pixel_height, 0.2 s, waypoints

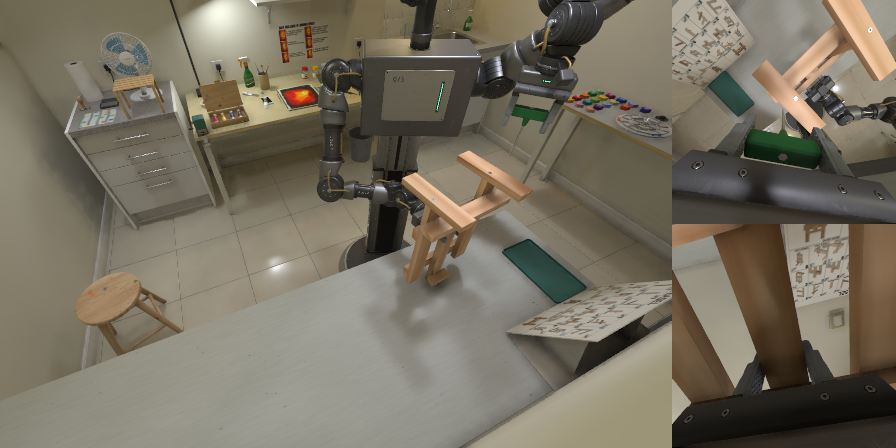R 345 725 633, 50 -1 -86, 86 0 50, 48. L 457 381 693, -5 100 -5, -90 -2 45, 75. Base. Camera 975, -1 73 69, 100 2 0

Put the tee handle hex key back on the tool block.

R448235246501500501490 L539117595499504504490 B500500500
